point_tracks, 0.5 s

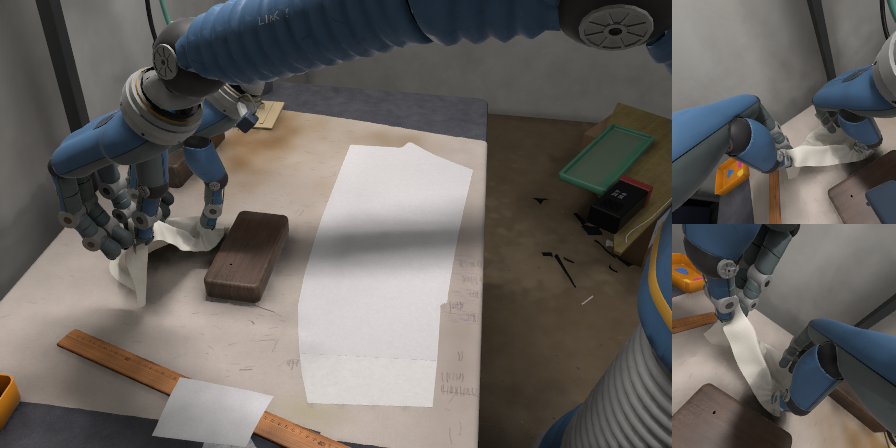R -252 -15 1096, -1 81 58, -99 -8 8, 56, tips 26 34 198, 37 116 199, 7 116 200, -22 117 194. L -278 2 919, 0 78 63, 96 18 -22, 0, tips 26 -63 199, 37 -86 201, 7 -82 199, -22 -81 194. Camera 1497, 0 -80 -60
0: (171.9, 149.6, 1.026)
1: (204.0, 215.4, 1.093)
2: (158.7, 211.9, 1.100)
3: (0.026, 0.034, 0.198)
4: (0.037, 0.116, 0.199)
5: (0.007, 0.116, 0.200)
6: (-0.022, 0.117, 0.194)
10: (115.1, 150.5, 0.844)
11: (139.4, 225.7, 0.917)
12: (126.4, 223.0, 0.921)
13: (0.026, -0.063, 0.199)
14: (0.037, -0.086, 0.201)
15: (0.007, -0.082, 0.199)
16: (-0.022, -0.081, 0.194)

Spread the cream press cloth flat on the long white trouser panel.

0: (172.5, 167.7, 1.037)
1: (203.9, 232.0, 1.104)
2: (158.7, 228.2, 1.110)
3: (0.026, 0.033, 0.198)
10: (115.1, 150.4, 0.844)
11: (139.5, 225.6, 0.917)
12: (126.5, 223.0, 0.921)
13: (0.027, -0.076, 0.196)
14: (0.036, -0.075, 0.198)
15: (0.007, -0.080, 0.198)
